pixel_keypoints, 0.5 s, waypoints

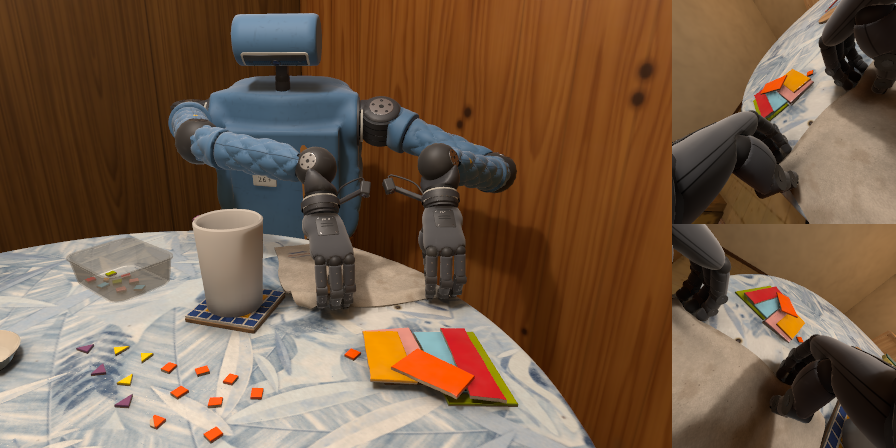R 3 118 763, 0 94 33, 20 32 -92, 25, tips 17 25 123, 25 66 125, 6 66 124, -14 67 121. L 167 107 794, 0 94 33, 0 -33 94, 24, tips 17 -25 124, 25 -67 124, 6 -65 125, -14 -66 121. Camera 1140, 0 -94 -33

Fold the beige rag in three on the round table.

R501504500499599491503611509t500507500i500491500m500490500r500492500 L600494500593586491596596510t500492500i500507500m500512500r500509500
